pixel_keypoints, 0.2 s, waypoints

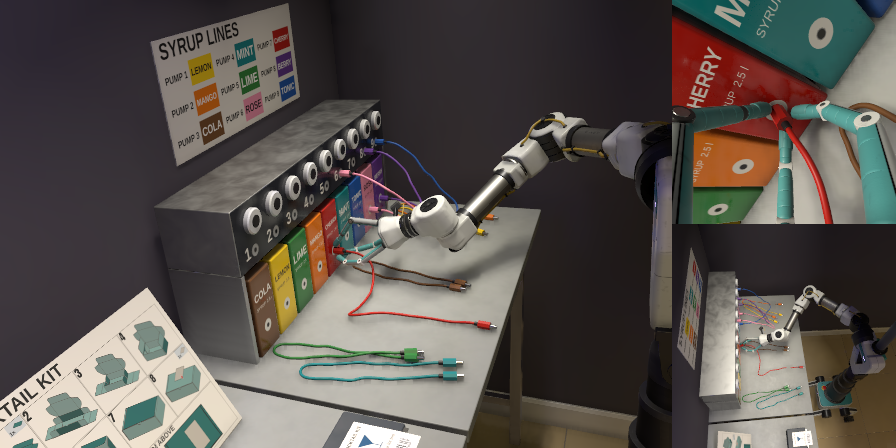R 11 72 1672, -78 32 55, 48 86 19, 22, tips 0 -22 196, 12 9 199, -12 9 198. Base. Camera 1681, -10 -91 -41

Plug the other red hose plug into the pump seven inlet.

R542519500499526499509553500t500497502i507504500m492503501 B500500500
